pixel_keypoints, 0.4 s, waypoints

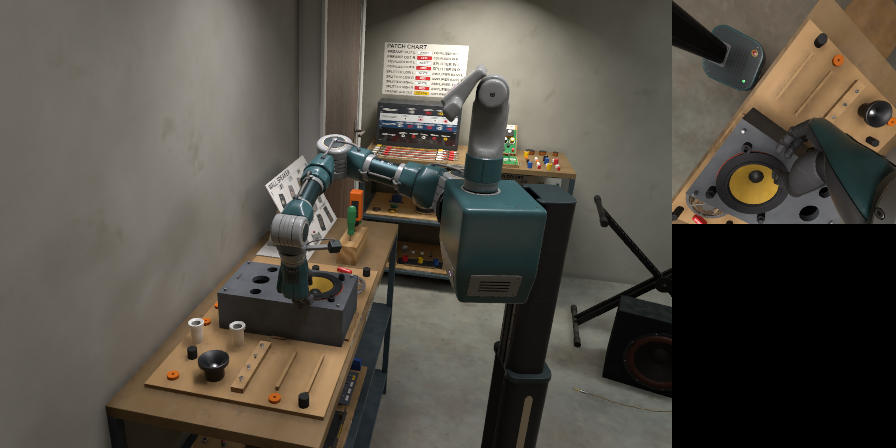R -70 164 1376, 17 24 95, -15 96 -21, 21, tips 15 30 124, 25 66 125, 6 67 125, -10 41 61, -22 39 55. Base. Camera 836, 2 -93 -37

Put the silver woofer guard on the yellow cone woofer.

R460581499473578499470606498t500498500i499500500m500500500r500500504l500499505 B500500500
